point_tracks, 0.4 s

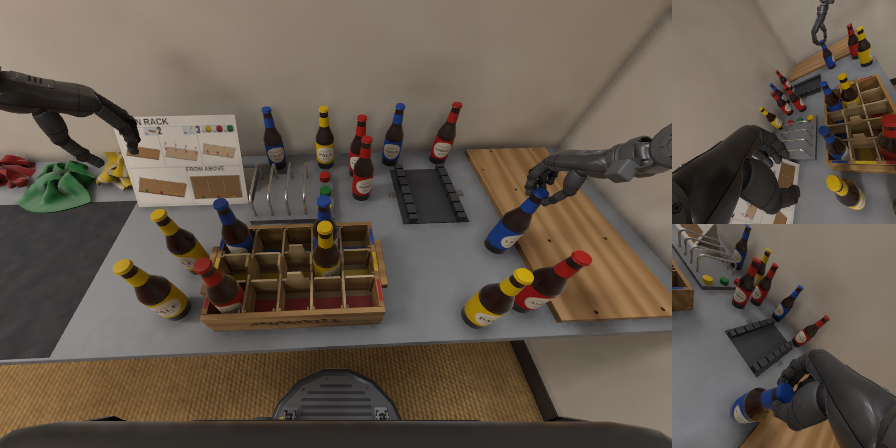R 448 -62 575, 0 61 79, -42 -72 56, 20, tips 15 32 124, 21 66 125, 4 67 125, -13 61 122, -28 63 109. L -379 -122 447, 7 57 82, -82 50 -28, 40, tips 15 -19 125, 21 -74 125, 4 -74 126, -13 -75 122, -28 -76 110. Base. Head 0 52. Camera 1424, 0 -61 -79
0: (579.8, 149.2, 0.480)
1: (547.4, 201.0, 0.564)
2: (531.9, 188.9, 0.586)
3: (0.015, 0.032, 0.124)
4: (0.021, 0.066, 0.125)
5: (0.004, 0.067, 0.125)
6: (-0.013, 0.061, 0.122)
7: (-0.028, 0.063, 0.109)
10: (43.3, 79.9, 0.349)
11: (93.5, 159.1, 0.439)
12: (130.6, 144.1, 0.455)
13: (0.015, -0.019, 0.125)
14: (0.021, -0.074, 0.125)
15: (0.004, -0.074, 0.126)
16: (-0.013, -0.075, 0.122)
17: (-0.028, -0.076, 0.110)
base: (0.000, 0.000, 0.000)
head: (0.001, 0.900)

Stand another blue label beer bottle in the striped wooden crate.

0: (593.1, 134.2, 0.456)
1: (554.0, 188.4, 0.544)
2: (543.6, 180.7, 0.558)
3: (0.016, 0.045, 0.120)
4: (0.021, 0.059, 0.124)
5: (0.004, 0.062, 0.124)
10: (44.2, 79.6, 0.350)
11: (94.1, 158.9, 0.439)
12: (131.3, 143.9, 0.456)
13: (0.015, -0.020, 0.125)
head: (-0.002, 0.900)
